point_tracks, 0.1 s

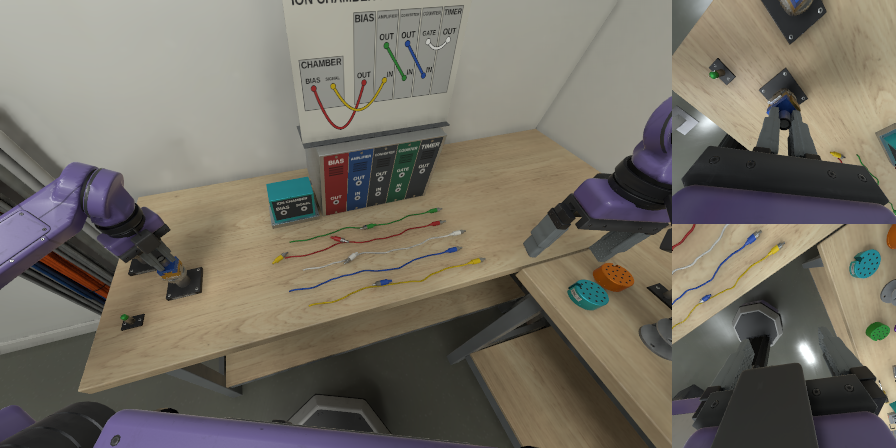R 367 39 401, 0 64 77, 100 6 -5, 94. L -387 80 564, 1 64 77, 54 -65 54, 17. Base. Camera 604, 0 -64 -77
0: (635.6, 191.8, 0.309)
1: (529.2, 245.1, 0.404)
2: (604.4, 249.8, 0.398)
10: (127.1, 225.0, 0.472)
11: (168.8, 253.2, 0.574)
12: (153.6, 265.2, 0.555)
base: (0.000, 0.000, 0.000)

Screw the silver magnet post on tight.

0: (635.0, 191.5, 0.309)
1: (528.9, 244.9, 0.404)
2: (604.0, 249.6, 0.398)
10: (127.3, 225.3, 0.474)
11: (166.2, 258.0, 0.568)
12: (156.4, 260.9, 0.563)
